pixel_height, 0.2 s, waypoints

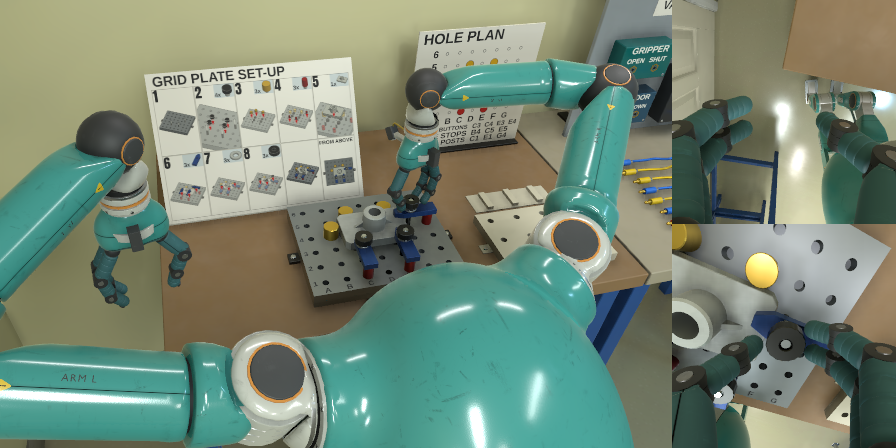R 169 694 890, 1 100 0, 76 0 65, 35, tips 0 -27 145, 12 25 146, -12 25 147. L -245 600 560, 0 100 0, 92 0 40, 54, tips 0 36 145, 12 -34 146, -12 -35 146. Base. Camera 787, 2 65 76, 100 -3 0

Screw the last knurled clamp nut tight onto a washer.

R410198093500444500499t500500500i500500500m500500500 L146284187499500500501t500501500i500500500m500499500 B500500500
